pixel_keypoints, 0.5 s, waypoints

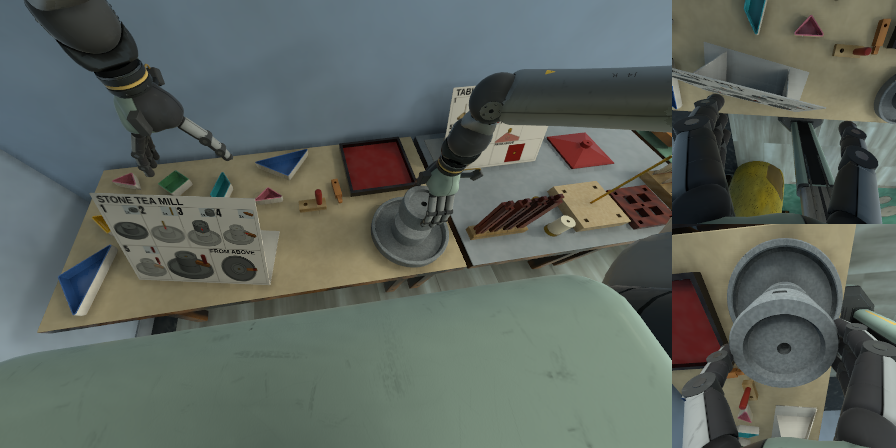R 252 -61 662, -4 47 88, 15 87 -46, 115, tips 0 -67 145, 23 61 147, 0 66 147, -23 61 147. L -303 -135 477, 0 48 88, 99 -12 7, 126, tips 0 76 145, 23 -74 147, 0 -74 147, -23 -74 147. Base. Camera 1546, 0 -47 -88

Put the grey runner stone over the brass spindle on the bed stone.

R604430515579445508592496521t500525503i500486501m500486502r500486502 L309319499388395499315406499 B500500500
